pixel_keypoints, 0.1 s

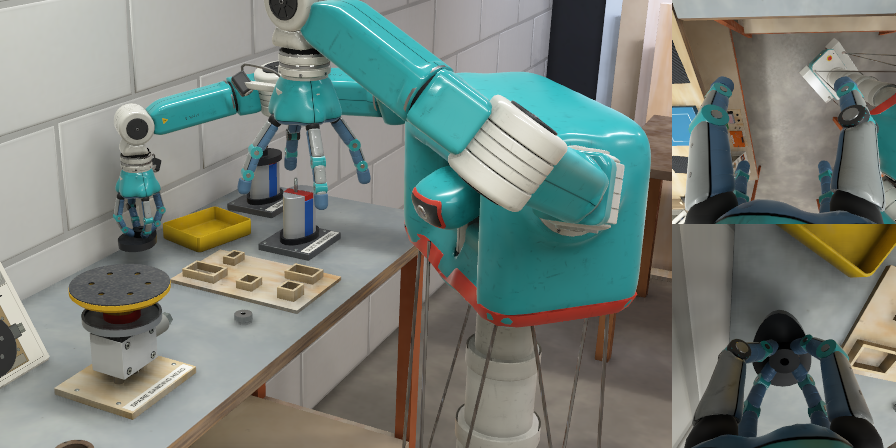R -384 10 1988, -1 93 36, 52 31 -79, 24, tips 0 -18 123, 19 0 122, 0 20 122, -19 0 122. L -37 -52 1200, -1 93 36, -28 -35 90, 126, tips 0 73 123, 73 0 123, 0 -73 123, -73 0 123. Base. Camera 801, 1 -93 -36

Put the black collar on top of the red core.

R314387497313472493321478501t500527482i465500474m500464473r536500473 L468285500454406500484463500 B500500500
